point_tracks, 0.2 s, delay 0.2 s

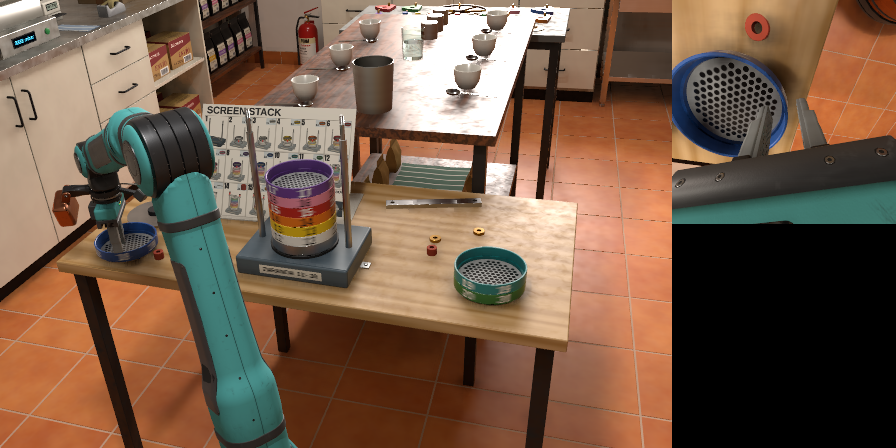R -516 46 1637, 6 87 49, 11 49 -87, 30. Base. Camera 876, -6 -87 -49
0: (107.0, 197.8, 1.577)
1: (119.7, 237.2, 1.658)
2: (116.4, 247.9, 1.615)
base: (0.000, 0.000, 0.000)

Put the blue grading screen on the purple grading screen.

0: (109.7, 208.5, 1.592)
1: (122.3, 247.1, 1.673)
2: (119.0, 258.0, 1.629)
